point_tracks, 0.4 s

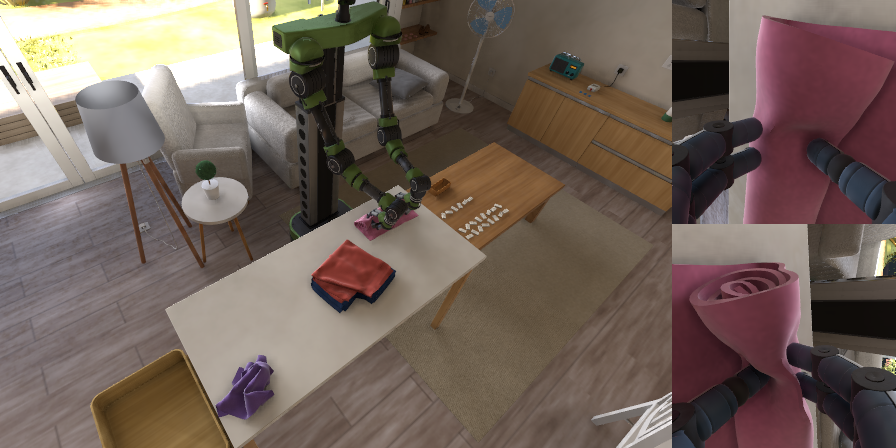R 178 -29 1796, -52 -12 85, -31 -90 -32, 11, tips 0 -18 145, 12 9 148, -12 11 147. L 324 -101 1869, -45 9 89, 43 89 13, 30, tips 0 24 145, 12 -23 146, -12 -23 147. Base. Camera 2140, 5 -66 -75
0: (385.4, 219.9, 1.694)
1: (371.1, 220.0, 1.801)
2: (369.4, 214.4, 1.791)
3: (0.000, -0.018, 0.145)
4: (0.012, 0.009, 0.148)
5: (-0.012, 0.011, 0.147)
10: (411.5, 200.2, 1.763)
11: (398.8, 208.0, 1.872)
12: (394.8, 199.3, 1.866)
13: (0.000, 0.024, 0.145)
14: (0.012, -0.023, 0.146)
15: (-0.012, -0.023, 0.147)
base: (0.000, 0.000, 0.000)

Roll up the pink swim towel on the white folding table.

0: (385.3, 219.9, 1.694)
1: (370.7, 218.9, 1.799)
2: (369.6, 215.3, 1.793)
3: (0.000, -0.014, 0.144)
4: (0.012, 0.003, 0.145)
5: (-0.012, 0.005, 0.145)
10: (409.6, 193.8, 1.753)
11: (400.1, 206.7, 1.859)
12: (394.0, 196.7, 1.862)
13: (0.000, 0.030, 0.146)
14: (0.012, -0.029, 0.146)
15: (-0.012, -0.028, 0.147)
